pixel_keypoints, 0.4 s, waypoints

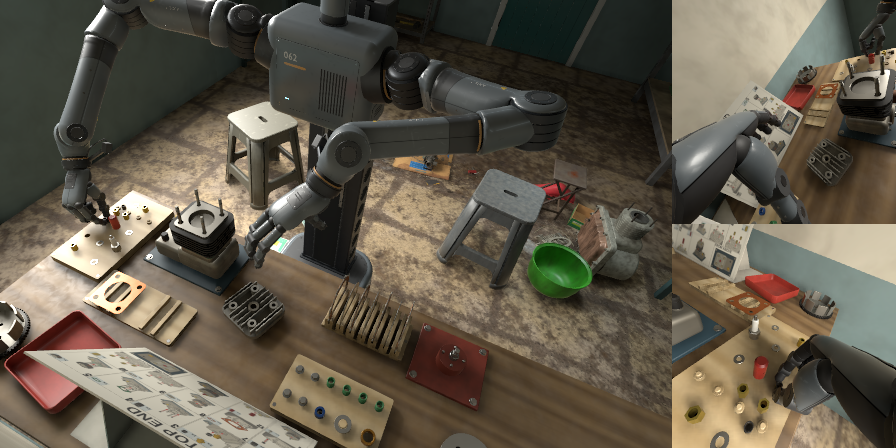R -627 -18 1068, 25 66 71, -26 75 -61, 0, tips 17 35 124, 25 59 125, 6 44 75, -13 40 66. L -95 30 774, -9 69 72, 86 -31 41, 96, tips 16 29 114, 31 -122 114, 6 -122 115, -20 -122 112. Base. Camera 832, 9 -69 -72

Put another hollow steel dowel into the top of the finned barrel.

R236440504270485501267491506t501505499i500494499m500500498r500500498 L450453500t500500500i500500500m500500500r500500500 B500500500
